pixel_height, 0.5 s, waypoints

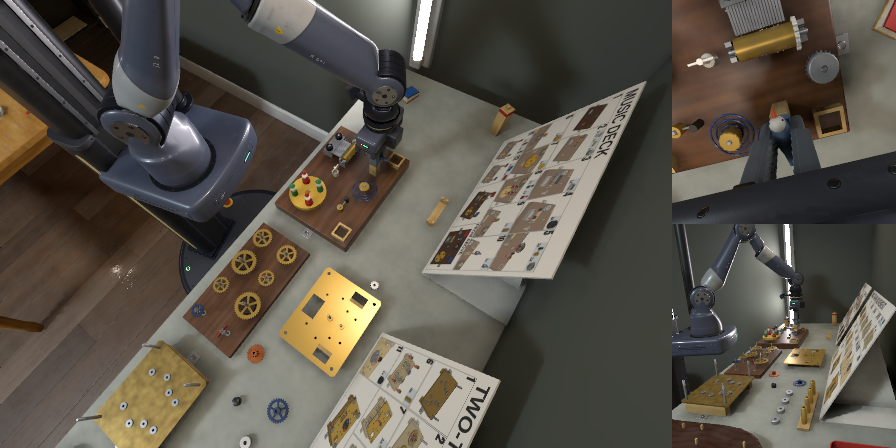R 44 630 459, -2 100 2, 57 -1 82, 16. Base. Camera 720, -7 90 42, 100 8 0

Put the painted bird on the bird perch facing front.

R376155094500500500493 B500500500
